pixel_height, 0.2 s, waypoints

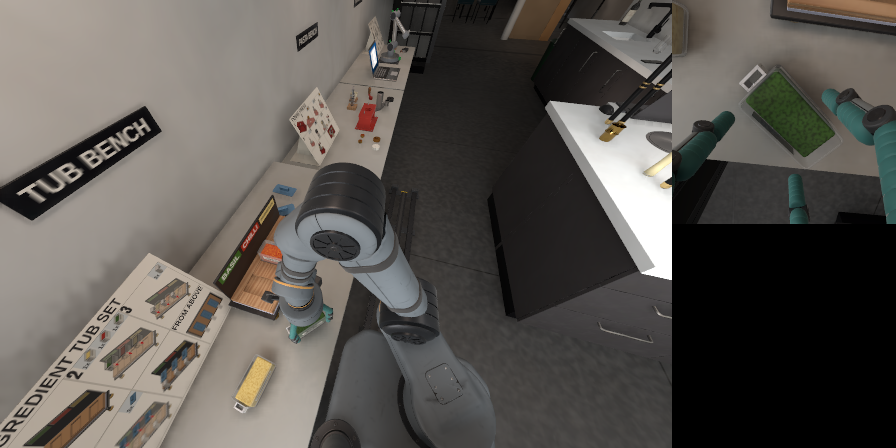R -82 708 184, 0 100 1, -55 -1 84, 101. Base. Camera 780, 0 79 61, 100 0 0

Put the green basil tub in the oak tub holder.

R308322041500501501469 B499500500
